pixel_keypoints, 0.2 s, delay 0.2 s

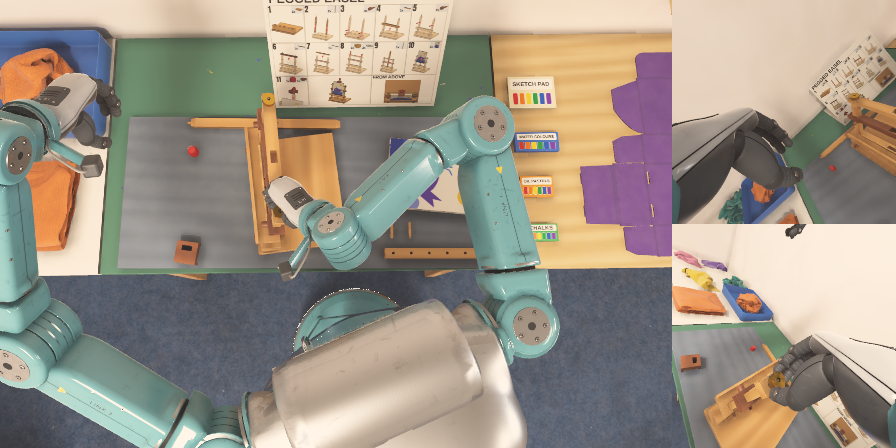R -99 -24 836, -22 20 96, -49 -87 7, 17, tips 13 31 124, 25 64 125, 6 61 124. L -340 -147 681, -1 18 98, -5 98 -18, 33, tips 15 -23 125, 24 -70 125, 7 -71 126. Base. Camera 1154, 0 -18 -98

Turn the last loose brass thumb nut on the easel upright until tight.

R453453500457486505434472495t500496500i500505500m500504500 L225295500269378499275324501t500499500i500499500m500500500 B500500500
